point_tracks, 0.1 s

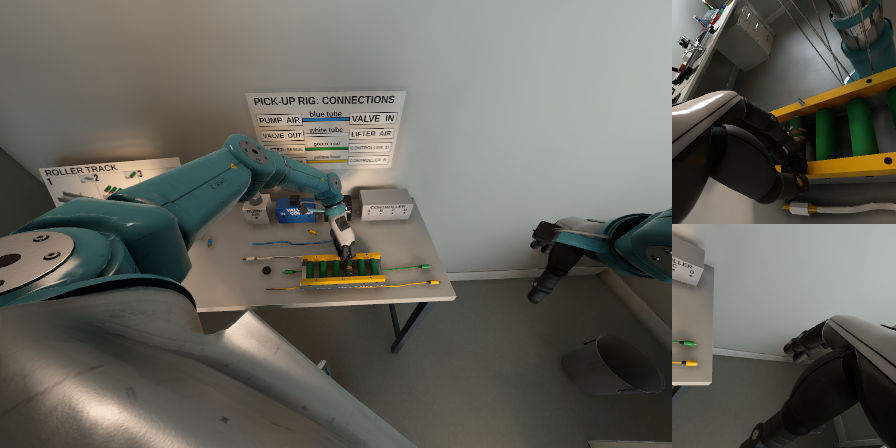R 336 73 371, 0 68 73, 57 -60 56, 96, tips 15 -12 123, 21 106 124, 4 106 125. L 19 92 730, 0 68 73, -56 -61 56, 22, tips 15 -27 125, 24 -63 126, 7 -65 126. Base. Head 35 47. Camera 668, 0 -68 -73
0: (600.4, 216.1, 0.284)
1: (535.0, 294.2, 0.339)
2: (539.9, 244.3, 0.404)
3: (0.015, -0.012, 0.123)
4: (0.021, 0.106, 0.124)
5: (0.004, 0.106, 0.125)
10: (341.7, 226.5, 0.642)
11: (337.0, 246.8, 0.741)
12: (344.5, 255.6, 0.718)
13: (0.015, -0.027, 0.125)
14: (0.024, -0.063, 0.126)
15: (0.007, -0.065, 0.126)
base: (0.000, 0.000, 0.000)
head: (0.613, 0.821)

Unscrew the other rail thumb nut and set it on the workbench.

0: (600.2, 216.0, 0.284)
1: (534.9, 294.1, 0.339)
2: (539.8, 244.2, 0.404)
10: (341.6, 226.3, 0.643)
11: (338.2, 248.1, 0.738)
12: (343.1, 253.7, 0.723)
13: (0.016, -0.035, 0.123)
14: (0.023, -0.059, 0.124)
15: (0.007, -0.061, 0.124)
